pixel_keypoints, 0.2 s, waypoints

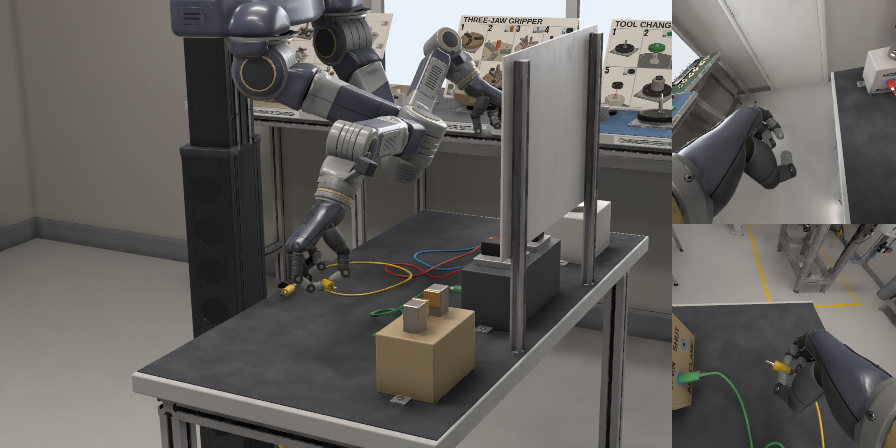R -13 104 1729, 28 96 6, -90 28 -33, 1, tips 18 35 105, 19 57 107, 6 45 63, -10 43 56, -22 42 51. L 351 -186 2452, 2 100 2, -100 2 4, 10, tips 17 -29 107, 18 -65 108, 6 -43 74, -10 -40 66, -21 -39 59. Base. Camera 1519, -3 -96 -28

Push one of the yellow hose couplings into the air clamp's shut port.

R468501481498608484489614483t502516491i503485490m500500500r499500500l500500500 L657290500649372500666372500t500500500m500500500r500500499l500500499 B500500500
